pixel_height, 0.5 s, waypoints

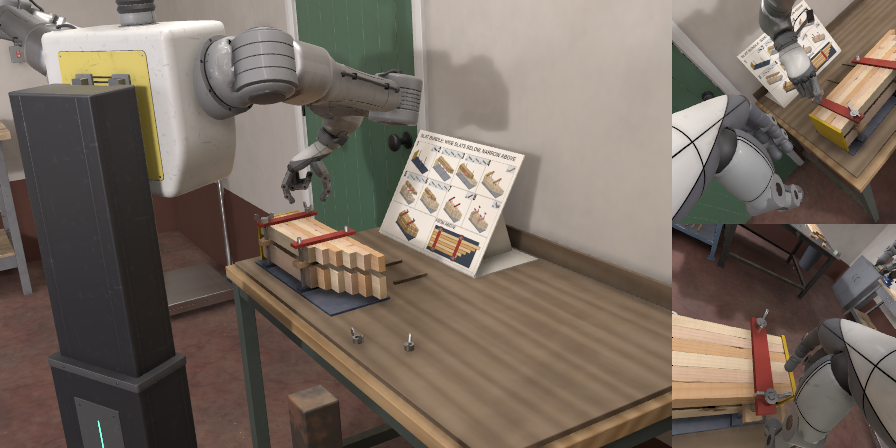R -114 548 1909, 0 100 1, -100 0 5, 40, tips 13 12 129, 16 90 131, 7 47 81, -11 43 71. L -377 402 1985, 2 100 -10, -99 0 -14, 40, tips 14 -23 135, 24 -79 136, 6 -79 135, -11 -79 132. Base. Camera 716, -2 31 95, 100 8 0

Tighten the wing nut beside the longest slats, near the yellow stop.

R307204153499500498487t502510493i500490493m500500500r500500500 L200142314500500500501t500500500i500500500m500501500 B500500500
